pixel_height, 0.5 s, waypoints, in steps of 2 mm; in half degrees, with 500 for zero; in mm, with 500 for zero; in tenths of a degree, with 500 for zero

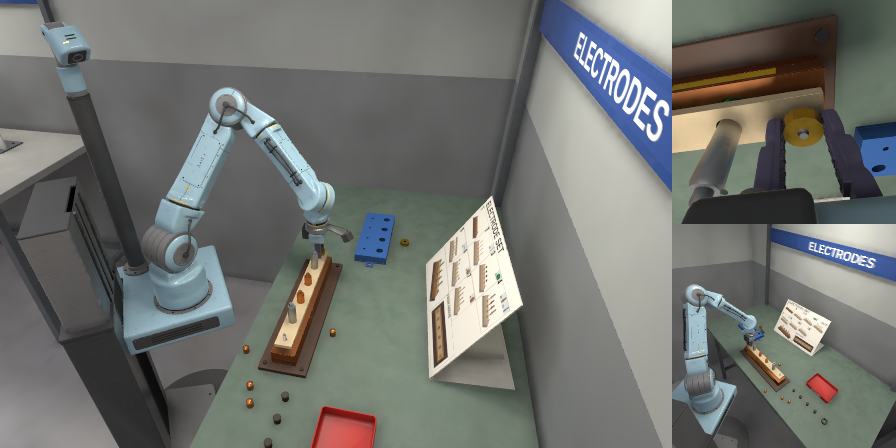R -61 786 1001, 0 100 0, 18 0 98, 28. Base. Camera 1734, -1 56 83, 100 1 0

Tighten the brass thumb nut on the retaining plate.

R318253474500503500513 B500500500
